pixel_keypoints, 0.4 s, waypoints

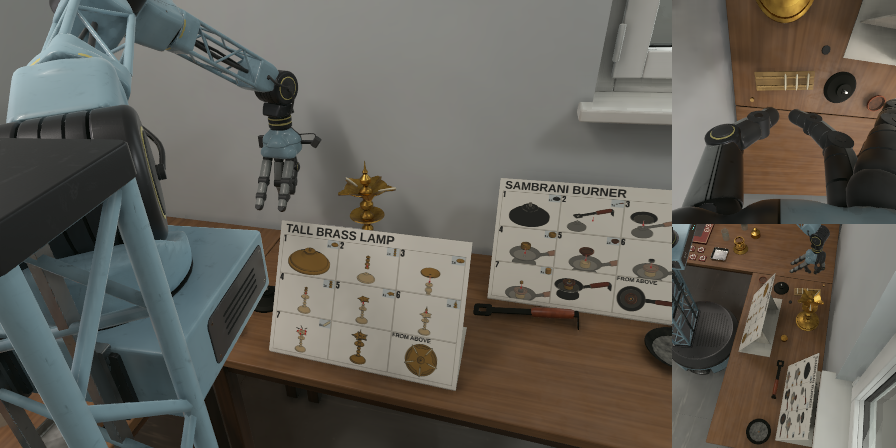R -129 -92 1320, 6 88 48, -26 47 -84, 12, tips 0 -19 176, 30 125 157, 0 16 178, -30 125 157. Camera 805, -7 -86 -50

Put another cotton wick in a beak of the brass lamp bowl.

R452468556459519554455530550t500500500i500500500m500500500r500500500
